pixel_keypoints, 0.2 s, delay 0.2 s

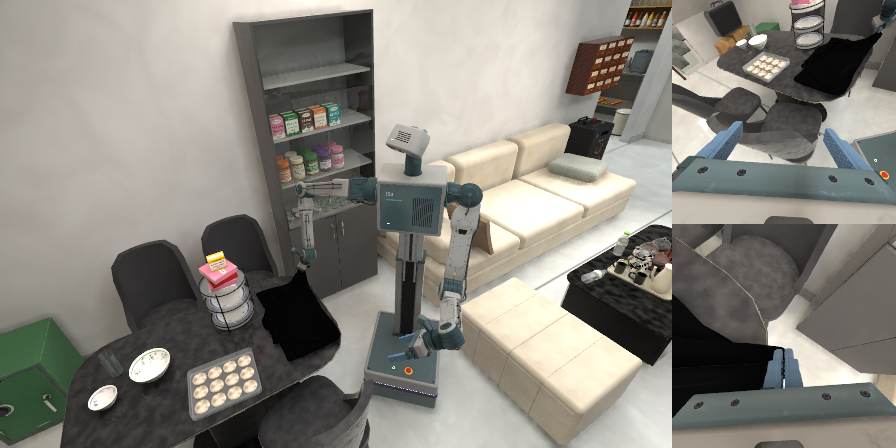R -214 262 2059, -31 44 84, 40 -74 54, 2. L 221 449 1224, -75 39 54, 47 -25 84, 110. Camera 2162, -8 -83 -55

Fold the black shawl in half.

R465555510461571506462570504 L590674500
